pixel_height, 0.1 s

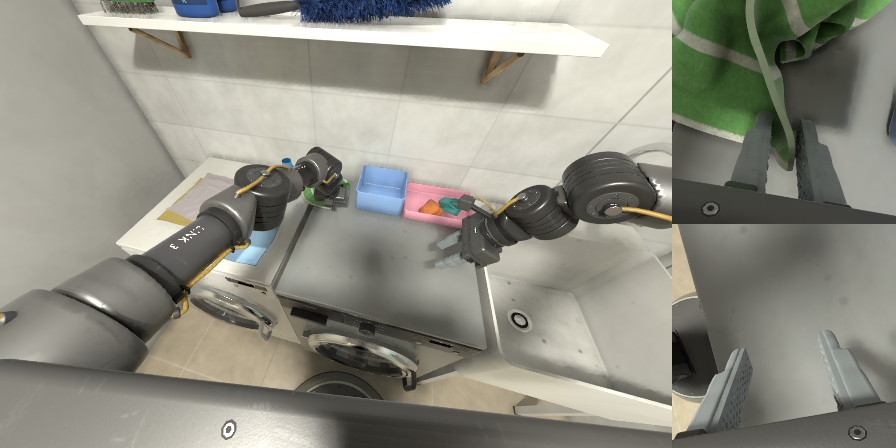R 260 466 296, -44 88 16, 34 0 94, 51. L -11 624 630, 8 91 42, 98 0 -17, 19. Base. Head 5 50. Camera 947, 0 77 64, 100 0 0

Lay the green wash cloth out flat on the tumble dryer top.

R441253481 L332203324500500500500 B500500500
